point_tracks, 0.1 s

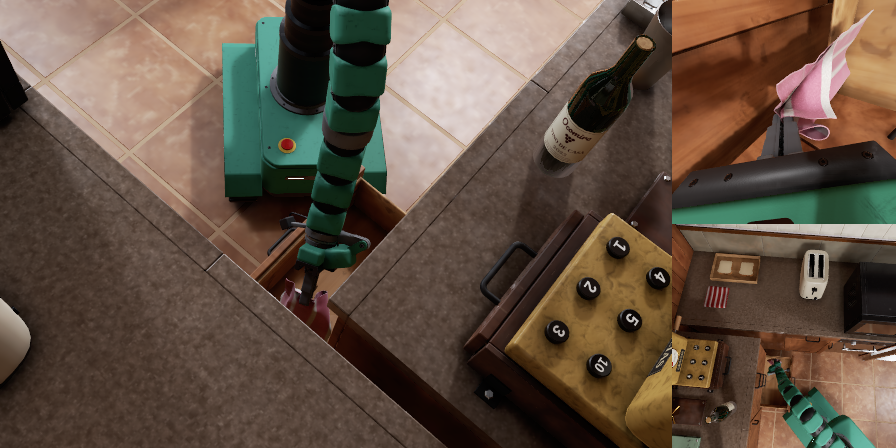R -60 150 1426, -24 92 30, 30 -22 93, 3. Camera 1874, 12 -42 -90
0: (319.0, 242.7, 1.391)
1: (303.2, 298.8, 1.416)
2: (307.0, 295.3, 1.436)

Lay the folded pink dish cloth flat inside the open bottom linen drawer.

0: (316.6, 251.1, 1.430)
1: (301.1, 305.2, 1.457)
2: (305.0, 302.3, 1.475)
